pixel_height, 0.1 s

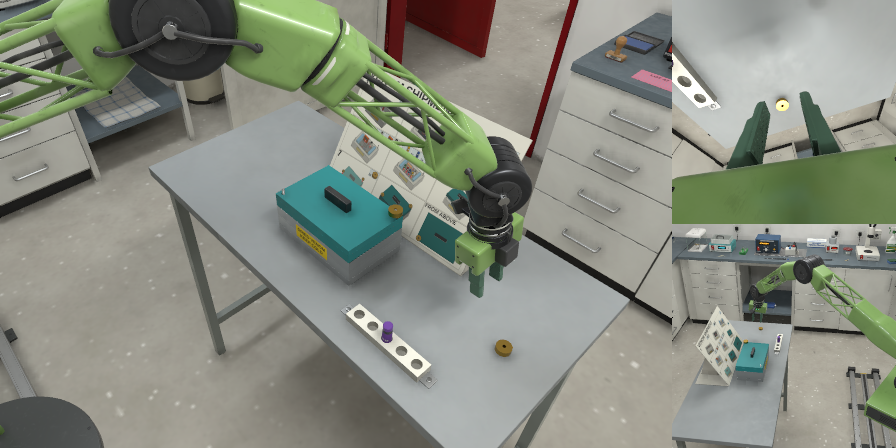R 256 703 594, 15 99 1, 77 -12 63, 40. Base. Camera 818, -1 68 73, 100 1 0

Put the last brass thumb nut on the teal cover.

R500308091496470509500 B500500500
